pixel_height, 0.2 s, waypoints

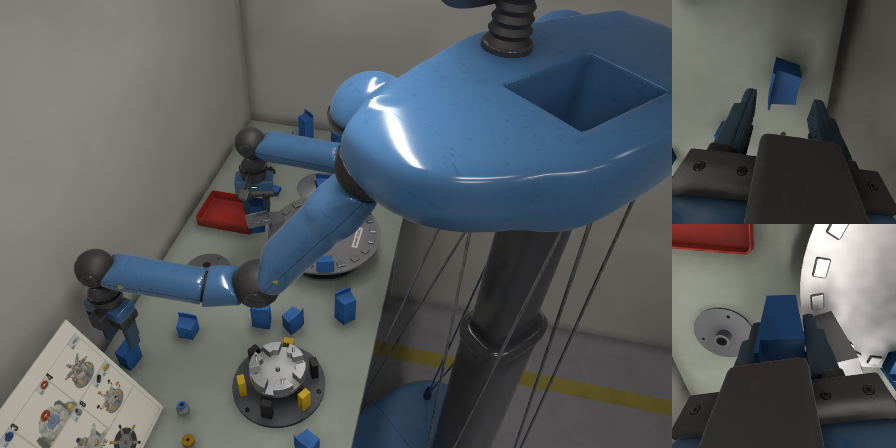R -191 1014 1138, 0 100 0, 100 0 3, 39. L -460 1063 773, 0 100 0, -91 0 41, 56. Base. Camera 1159, 1 68 73, 100 -2 0

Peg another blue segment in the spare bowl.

R259212145500500500490 L122339082 B500500500
